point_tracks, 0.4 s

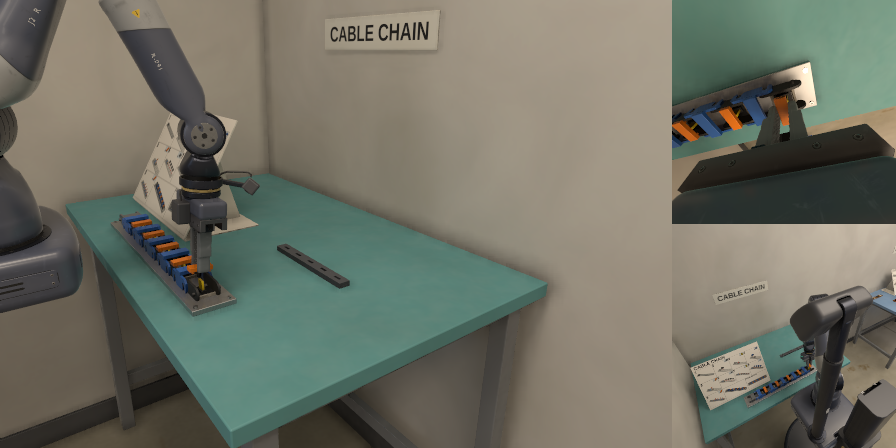R -235 67 846, -8 96 27, 59 27 -76, 15. Base. Camera 414, 1 -94 -33
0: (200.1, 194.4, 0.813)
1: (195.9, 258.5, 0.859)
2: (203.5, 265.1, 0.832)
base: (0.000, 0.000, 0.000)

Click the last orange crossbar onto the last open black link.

0: (200.2, 199.4, 0.816)
1: (197.6, 264.3, 0.857)
2: (202.0, 268.2, 0.841)
